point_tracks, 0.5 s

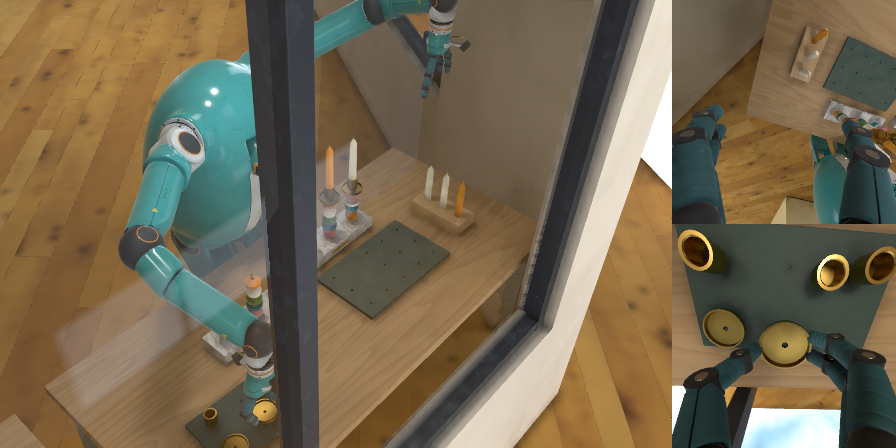R -154 401 1589, -1 75 66, 62 -52 59, 49, tips 0 -33 146, 12 33 146, -12 32 146. L 269 -393 2000, -1 75 66, -44 59 -67, 126, tips 0 75 145, 12 -74 147, -12 -74 147. Base. Camera 1432, 1 -75 -67
0: (261.0, 374.5, 1.510)
1: (253.2, 419.2, 1.569)
2: (274.7, 398.0, 1.609)
3: (0.000, -0.033, 0.146)
4: (0.012, 0.033, 0.146)
5: (-0.012, 0.032, 0.146)
10: (438.2, 38.3, 1.920)
11: (424.1, 91.3, 1.950)
12: (442.8, 66.5, 2.049)
13: (0.000, 0.075, 0.145)
14: (0.012, -0.074, 0.147)
15: (-0.012, -0.074, 0.147)
base: (0.000, 0.000, 0.000)

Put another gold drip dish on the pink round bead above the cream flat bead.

0: (256.1, 351.3, 1.497)
1: (252.6, 395.7, 1.560)
2: (266.3, 377.4, 1.595)
3: (0.000, -0.024, 0.144)
4: (0.012, 0.026, 0.145)
5: (-0.012, 0.025, 0.145)
10: (438.2, 38.5, 1.920)
11: (424.2, 91.4, 1.951)
12: (442.8, 66.6, 2.049)
